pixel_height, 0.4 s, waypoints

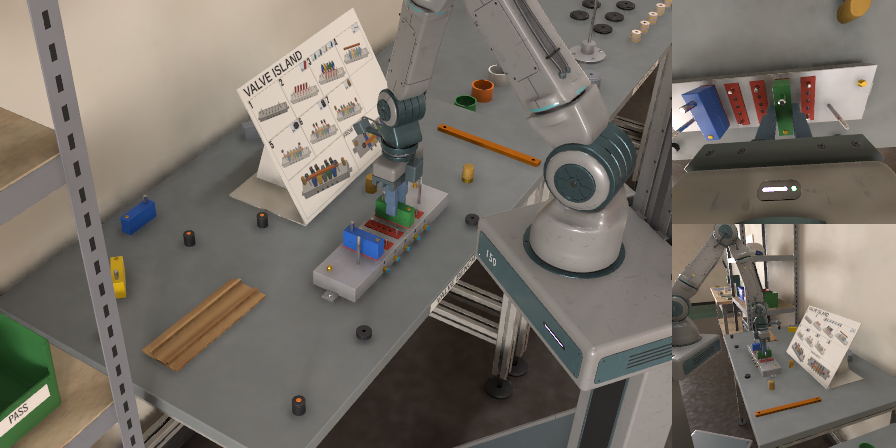R 116 1079 1441, -1 100 0, 55 0 83, 21. Base. Camera 1148, 0 62 79, 100 0 0

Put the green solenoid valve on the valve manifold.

R395205068500500500515 B500500500
